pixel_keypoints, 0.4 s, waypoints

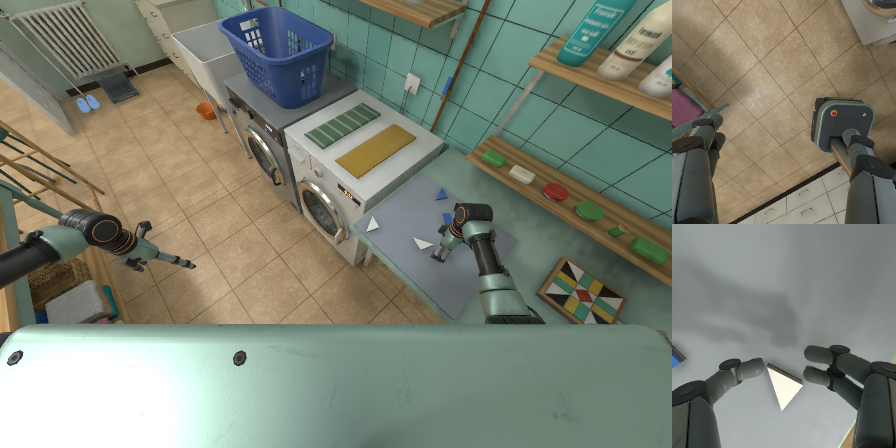R 379 94 823, -1 50 87, -54 73 -42, 38, tips 0 -28 130, 12 27 131, -12 27 131. L -511 124 671, 0 50 87, 100 0 0, 126, tips 0 75 145, 12 -74 147, -12 -74 147. Base. Camera 801, 0 -50 -87

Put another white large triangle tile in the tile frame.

R598505532587519529584538527t500500500i500500500m500499500 L299536501 B500500500
